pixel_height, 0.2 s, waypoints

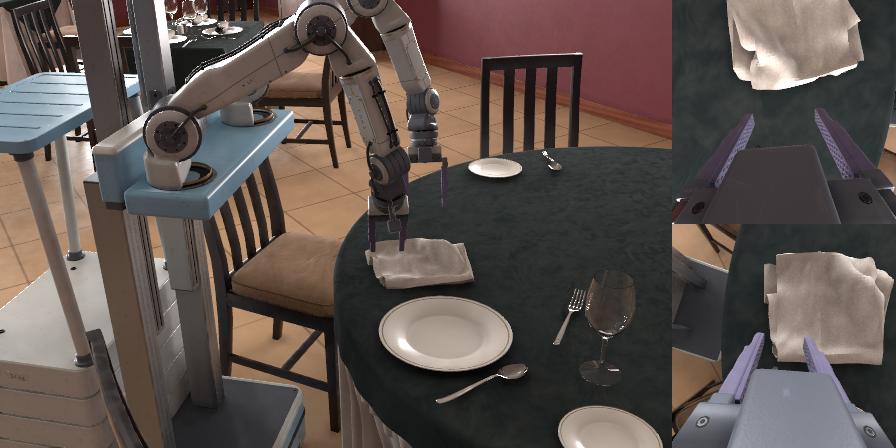R 84 750 1434, 0 93 38, 100 0 -1, 50. L 191 752 1654, 0 93 -37, -100 2 4, 79. Camera 839, -2 44 90, 100 4 0

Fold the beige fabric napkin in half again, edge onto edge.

R386245088496500499501 L433211086505500501471
